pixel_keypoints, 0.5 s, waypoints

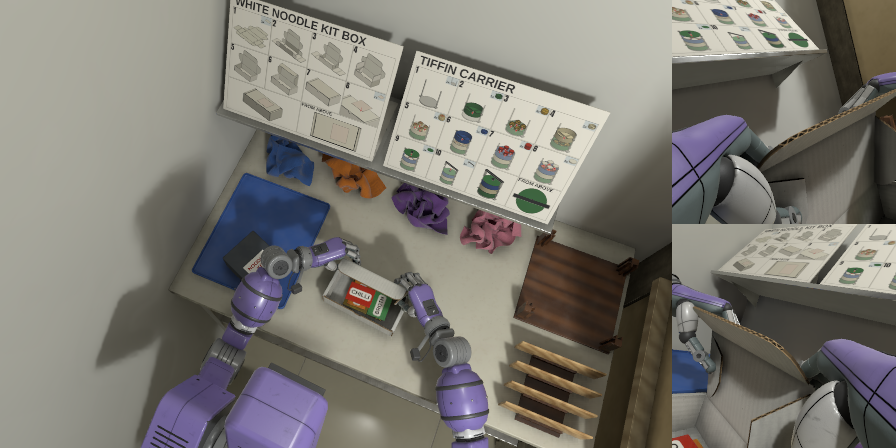R 173 183 1448, -40 -11 91, -12 -98 -18, 44, tips 14 17 124, 21 76 125, 4 76 125, -12 77 121. L 46 110 1474, 61 37 70, -71 66 27, 6, tips 16 -36 123, 21 -58 125, 4 -56 124, -13 -54 122. Base. Camera 2332, -1 -39 -92

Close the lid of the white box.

R585614501562613500559583501t502502500i500500500m501500500 L489537501514562500518556502t499493498i500509497m500500500r500500500 B500500500
